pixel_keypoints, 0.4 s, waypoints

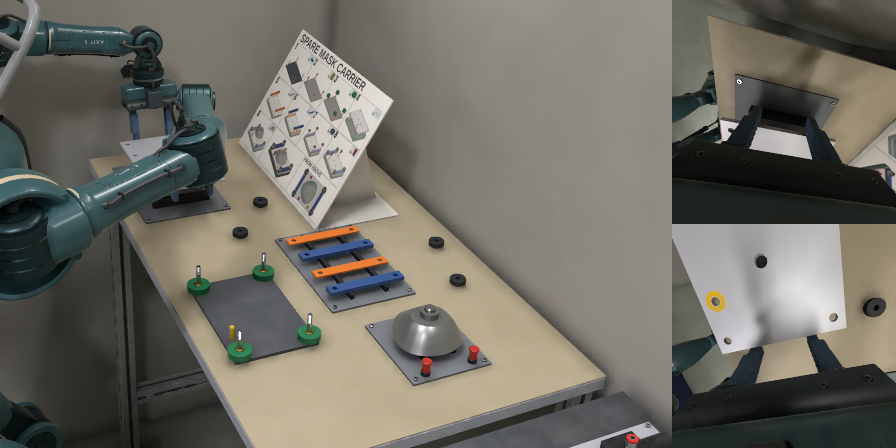R -283 -65 1923, -12 77 62, 89 -19 41, 61. L -395 -185 2110, 1 92 38, 89 -18 42, 60. Base. Camera 1002, 6 -86 -50

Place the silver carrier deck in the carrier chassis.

R366393468344473471380462470 L322309466344389465310397465 B500500500
